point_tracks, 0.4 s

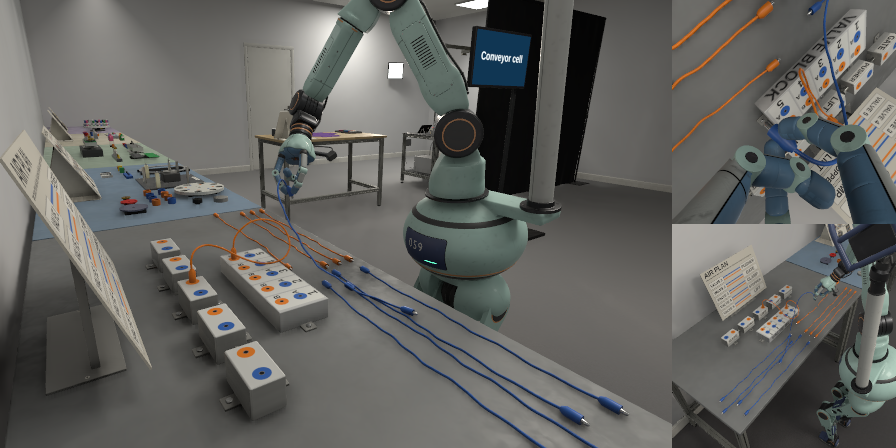R -115 -85 1006, -14 92 -36, -43 -38 -82, 18, tips 0 28 103, 11 -3 142, -11 -3 142. Base. Camera 390, 1 -95 -30
0: (297.2, 147.6, 1.049)
1: (293.0, 192.2, 1.021)
2: (284.9, 185.4, 0.990)
3: (0.000, 0.028, 0.103)
4: (0.011, -0.003, 0.142)
5: (-0.011, -0.003, 0.142)
base: (0.000, 0.000, 0.000)

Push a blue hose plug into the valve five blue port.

0: (281.3, 166.5, 0.998)
1: (260.4, 207.0, 0.948)
2: (255.3, 196.7, 0.921)
4: (-0.009, -0.005, 0.130)
5: (0.008, -0.005, 0.131)
